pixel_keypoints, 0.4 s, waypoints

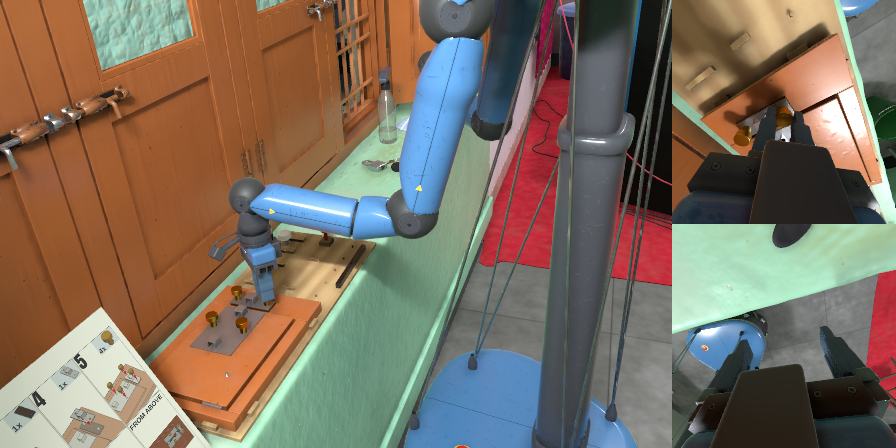R 293 -260 1833, 9 88 47, 47 -45 76, 94. L -151 143 1287, 9 88 47, 43 39 -82, 23. Base. Camera 791, -9 -88 -47

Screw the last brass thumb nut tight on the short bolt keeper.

R594313500 L420526501430602508427595494 B500500500
